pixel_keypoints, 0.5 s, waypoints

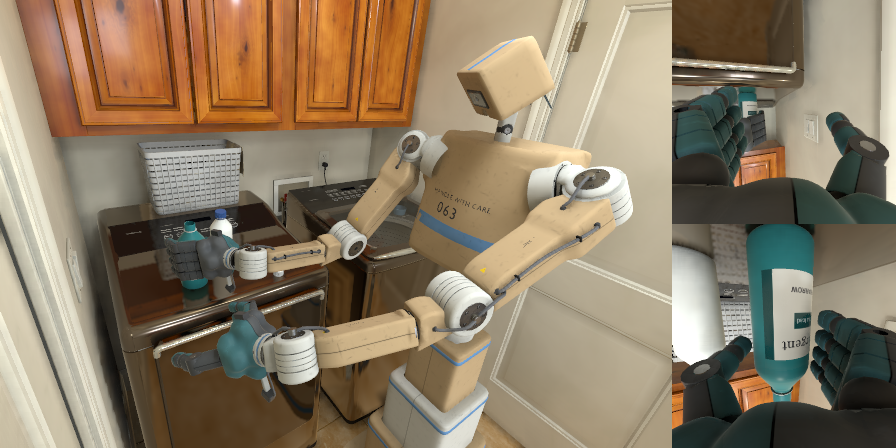R -441 76 1025, -84 -10 53, -54 32 -78, 94, tips 0 -63 180, 43 57 184, 14 57 184, -14 57 184, -43 57 184. L -271 260 751, -76 12 64, -59 27 -76, 127, tips 0 78 181, 43 -75 184, 14 -75 184, -14 -75 184, -43 -75 184. Camera 648, 7 -91 -41

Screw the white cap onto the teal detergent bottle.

R381544500376523509335548490t500488500i500514500m500514500r500514500l500514500 L410680500347700496406646503t500501500i500500500m500500500r500500500l500500500
